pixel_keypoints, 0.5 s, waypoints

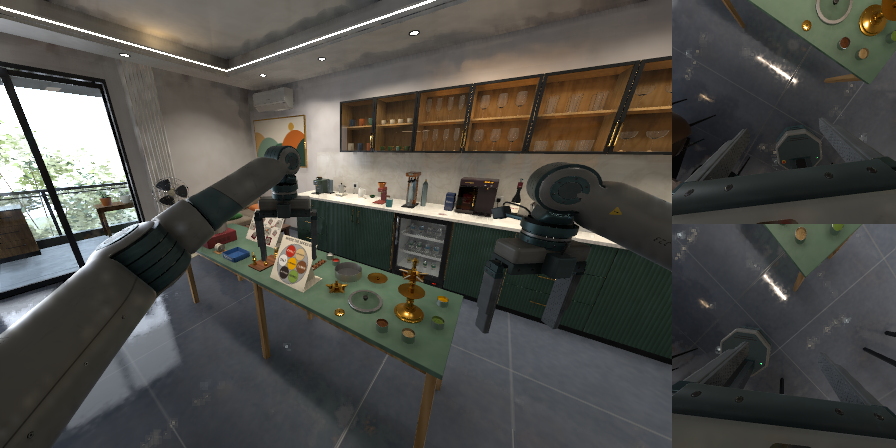R 347 187 429, 0 95 32, 100 -3 8, 128. L -133 88 637, 0 95 32, 100 -3 8, 128. Base. Head -5 18. Camera 825, 0 -95 -32

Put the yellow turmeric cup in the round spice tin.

R696561501642647501714641501 L450484501 B563531472
